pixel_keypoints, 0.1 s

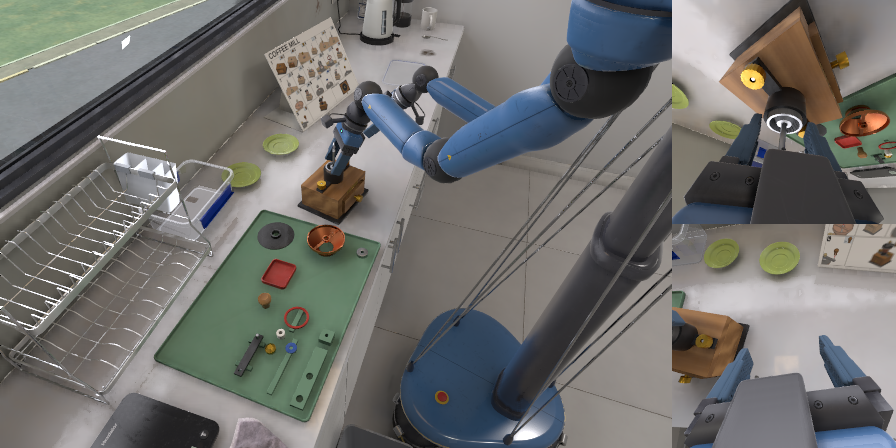R 114 -323 1345, -65 43 63, 20 -70 69, 94. L -7 -177 1218, -41 71 58, 26 69 -67, 60. Base. Camera 1737, 1 -70 -71

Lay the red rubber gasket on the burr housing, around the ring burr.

R561316500 L515353496
